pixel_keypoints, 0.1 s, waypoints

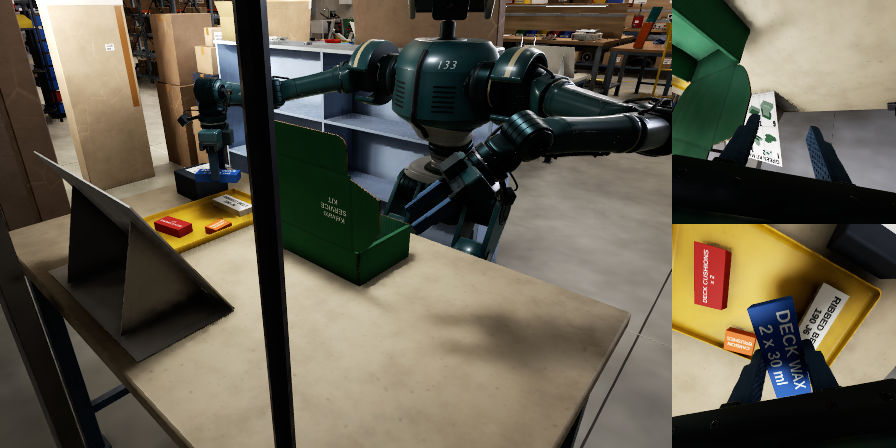R -307 -135 1202, 0 91 43, 8 -42 90, 41. L 135 -13 765, -76 59 28, 4 47 -88, 55. Base. Camera 527, -1 -90 -43

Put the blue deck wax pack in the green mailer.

R411351480415425485415415477 L640420500584503500575472500 B500500500
